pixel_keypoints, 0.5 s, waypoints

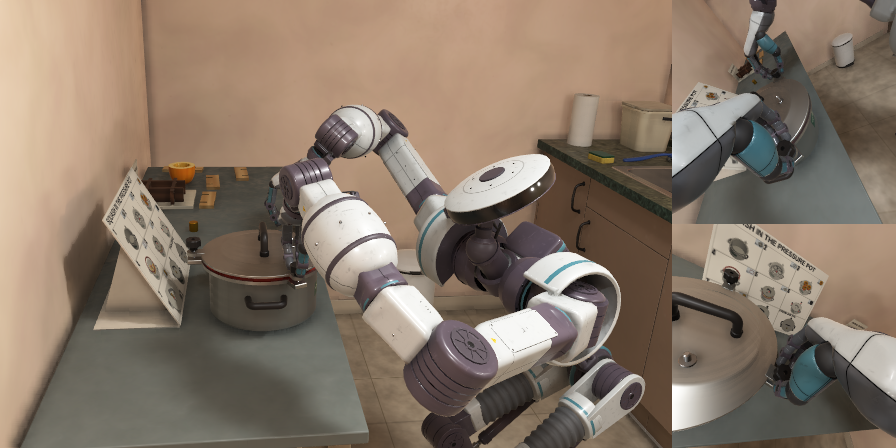R -124 -14 1730, -3 94 34, -98 -10 18, 25, tips 22 35 153, 34 81 154, 8 79 154. L -83 88 1454, -4 94 34, 32 34 -89, 25, tips 21 -36 153, 33 -82 154, 9 -80 153. Base. Camera 762, 4 -94 -34

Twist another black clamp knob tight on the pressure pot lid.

R452424500453494495449487506t501521494i498491498m500492497 L463481501457561508466556495t501478493i499511497m500508497 B500500500
